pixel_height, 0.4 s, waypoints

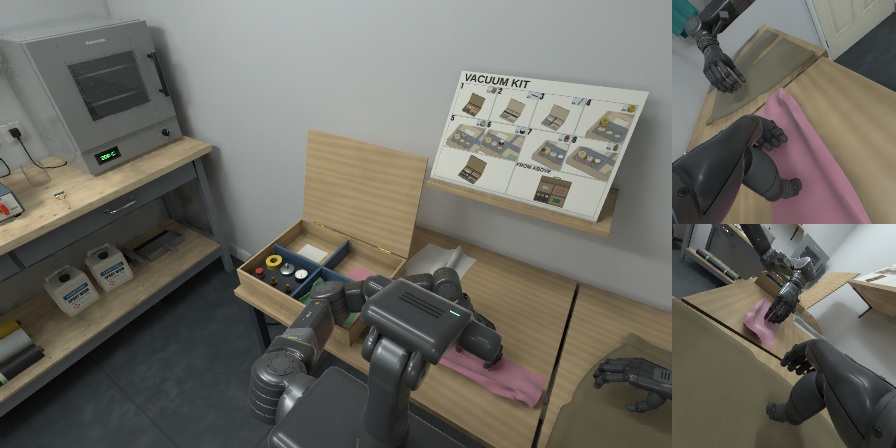R 586 850 434, -24 95 20, -72 -31 62, 58, tips 15 10 124, 21 83 125, 4 83 125, -13 84 121, -28 86 109. L 312 885 567, 1 100 0, -80 1 60, 59, tips 15 -10 124, 21 -84 126, 4 -83 125, -12 -84 122, -27 -86 109. Base. Camera 903, -3 60 80, 100 6 0

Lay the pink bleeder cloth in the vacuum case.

R614394053500500500501i500500500m500500500r500500500 L471356012500500500501i500500500m500500500r500500500l500500500 B500500500
